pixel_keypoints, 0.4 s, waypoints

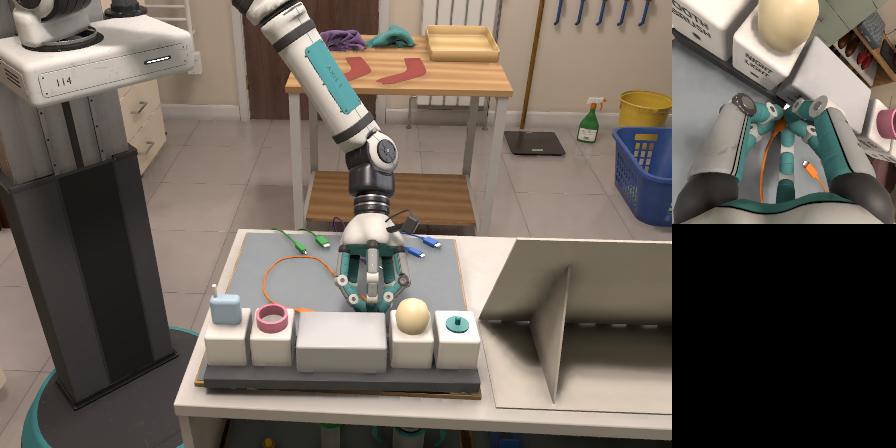R 56 132 1010, -2 97 -23, -94 6 32, 15, tips 0 -16 142, 12 -4 140, 8 10 141, -6 17 143, -15 -10 142. Base. Camera 1560, 0 -85 -53

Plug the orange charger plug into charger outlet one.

R534522496541633499528633494t500500500i500501500m500499500r499492497l503506498 B500500500
